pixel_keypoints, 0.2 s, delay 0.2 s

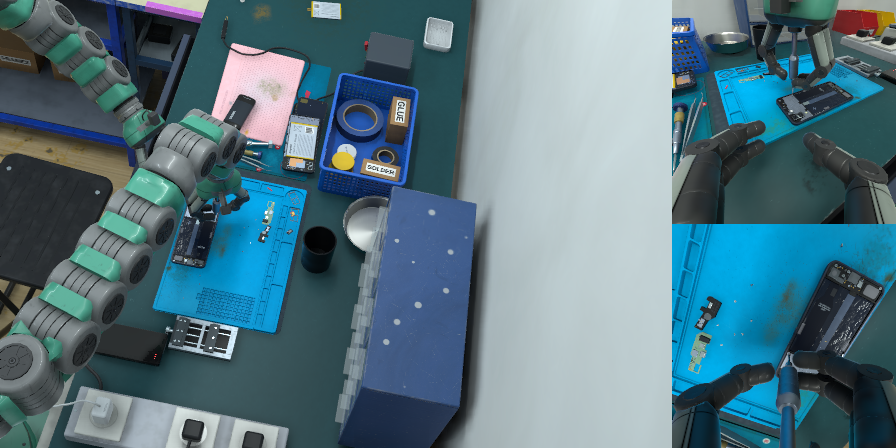R -250 -23 1749, -13 54 83, -94 20 -28, 17, tips 0 -18 129, 12 16 130, -12 16 130. L -344 -114 1779, 59 78 21, -64 61 -47, 40, tips 0 29 145, 12 -28 146, -12 -28 147. Camera 1531, 13 -53 -84

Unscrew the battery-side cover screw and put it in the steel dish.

R382435499391488495372480502t500500500i500500500m500501500 L306353500330433499352407501t500500500i500500500m500500500
